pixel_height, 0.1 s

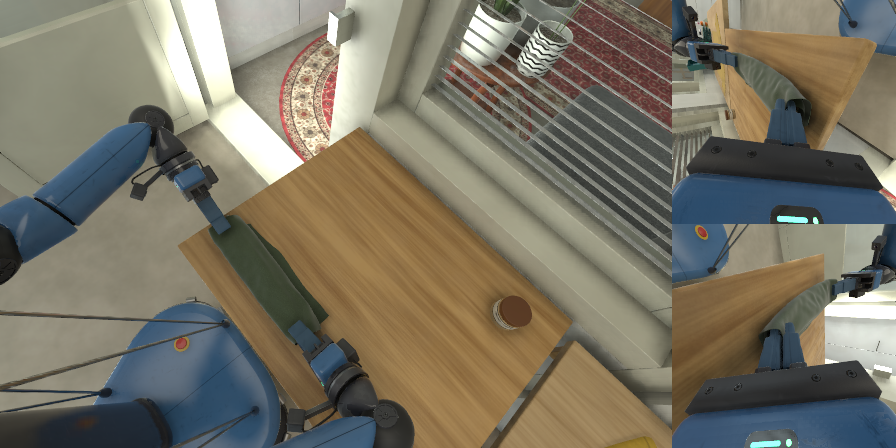R -5 643 90, -55 54 64, -35 -84 42, 6. L -172 640 295, 55 54 -64, -35 84 41, 2. Base. Camera 679, 9 90 43, 100 -9 0

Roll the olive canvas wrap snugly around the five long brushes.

R299332038500500500498 L220225039500500500498
